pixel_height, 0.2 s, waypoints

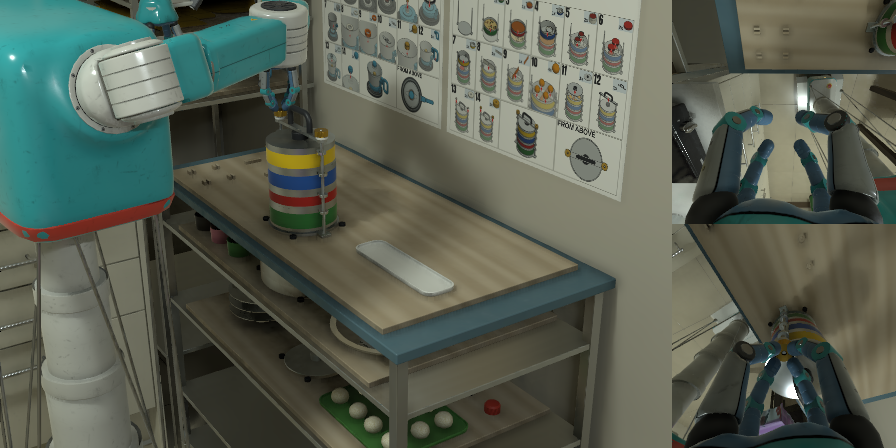R -120 512 1812, 1 100 0, 79 0 -61, 14, tips 0 -14 123, 14 0 123, 0 14 124, -14 0 124. L -368 450 1935, 0 100 1, 97 0 -23, 38, tips 0 26 123, 26 0 123, 0 -26 123, -25 0 123. Base. Camera 750, -1 39 92, 100 2 0

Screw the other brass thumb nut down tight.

R279103237500442500500t500500500i500500500m500500500r500500499 L160059300t500499500i499500500m500500500r500500500 B500500500
